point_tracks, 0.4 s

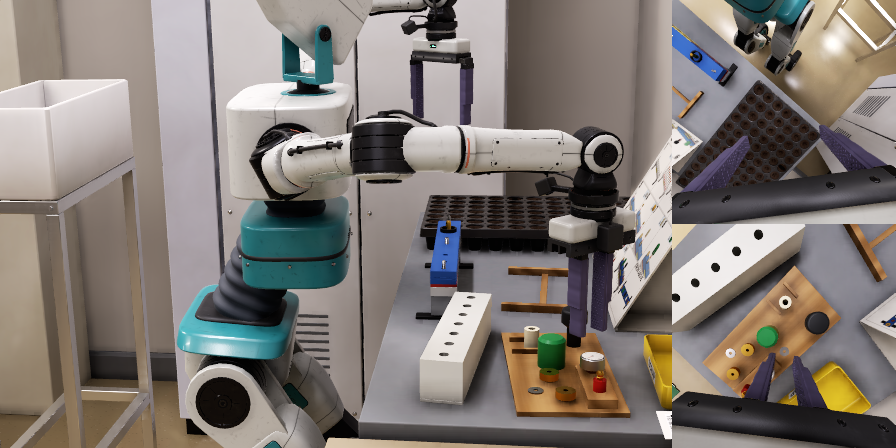R 369 147 1531, 2 97 26, 84 -16 51, 32. L 227 -232 2259, 3 97 25, -65 -17 74, 128. Base. Camera 615, -3 -97 -25
0: (590.7, 244.6, 1.500)
1: (574.6, 327.1, 1.518)
2: (600.1, 319.8, 1.545)
10: (440.1, 59.2, 2.229)
11: (415.9, 112.0, 2.314)
12: (465.9, 118.6, 2.204)
base: (0.000, 0.000, 0.000)

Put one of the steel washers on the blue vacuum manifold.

0: (589.9, 264.1, 1.508)
1: (573.9, 346.0, 1.526)
2: (599.4, 338.4, 1.552)
